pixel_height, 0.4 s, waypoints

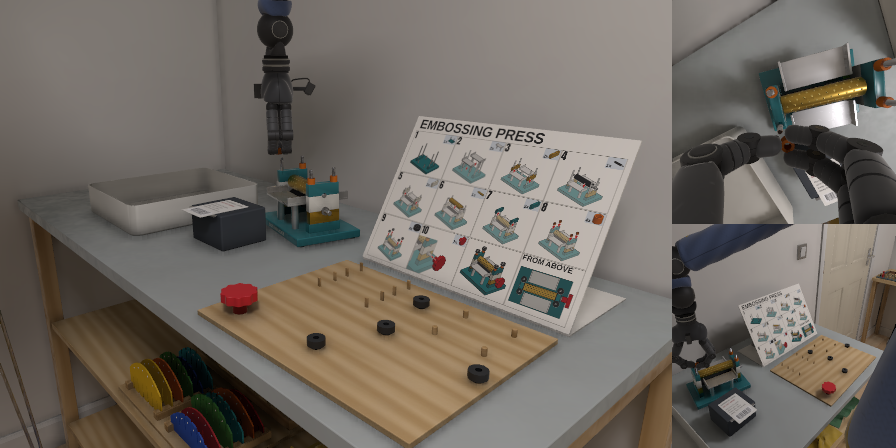R -130 222 1267, 0 100 0, 19 0 -98, 2, tips 0 -14 158, 15 10 160, -15 11 160. Base. Camera 389, 0 29 96, 100 0 0

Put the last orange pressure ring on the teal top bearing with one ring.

R279153164499500499498t500502499i500499499m500498499 B500500500
